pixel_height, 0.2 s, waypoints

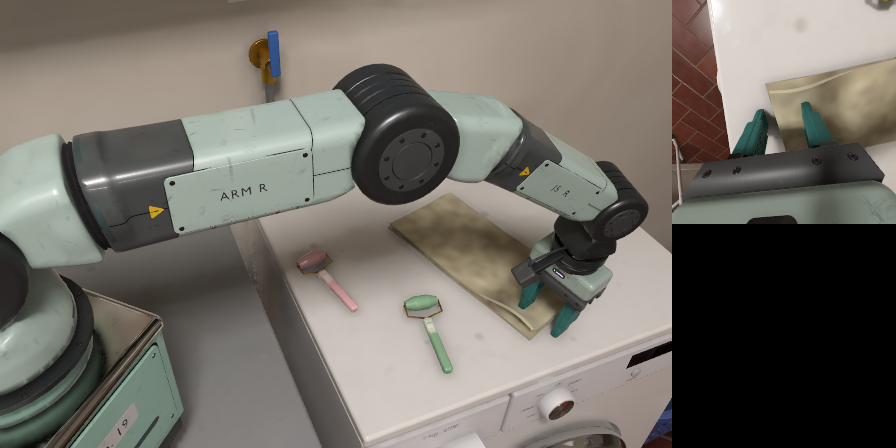R 300 685 595, -8 99 9, -62 -12 77, 48. Camera 701, 0 66 76, 100 0 0

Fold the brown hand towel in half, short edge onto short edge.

R538311012504500503478
